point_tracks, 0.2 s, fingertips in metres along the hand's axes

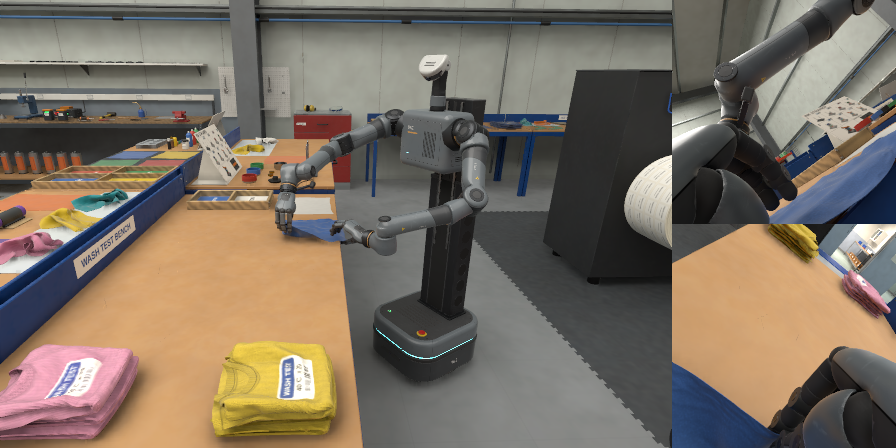R -181 16 1571, -2 96 30, -17 29 -94, 0, tips 15 45 123, 24 52 125, 6 52 126, -13 48 121. L 19 48 1585, -59 39 70, 48 87 -8, 29, tips 17 -26 123, 26 -70 124, 6 -73 124, -15 -70 121. Base. Camera 606, 1 -94 -35
0: (286.9, 196.5, 1.535)
1: (288.1, 226.5, 1.580)
2: (286.7, 228.0, 1.561)
3 thumb: (0.015, 0.045, 0.123)
4 index: (0.024, 0.052, 0.125)
5 middle: (0.006, 0.052, 0.126)
6 ring: (-0.013, 0.048, 0.121)
10: (359.9, 223.2, 1.501)
11: (343.2, 241.1, 1.583)
12: (336.9, 229.8, 1.587)
13 thumb: (0.017, -0.026, 0.123)
14 index: (0.026, -0.070, 0.124)
15 middle: (0.006, -0.073, 0.124)
16 ring: (-0.015, -0.070, 0.121)
base: (0.000, 0.000, 0.000)

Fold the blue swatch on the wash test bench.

3 thumb: (0.022, 0.078, 0.106)
4 index: (0.022, 0.029, 0.115)
5 middle: (0.006, 0.038, 0.119)
10: (360.5, 223.1, 1.497)
11: (343.3, 240.1, 1.580)
12: (338.0, 230.6, 1.583)
13 thumb: (0.017, -0.028, 0.123)
14 index: (0.026, -0.065, 0.124)
15 middle: (0.006, -0.063, 0.124)
16 ring: (-0.015, -0.065, 0.121)
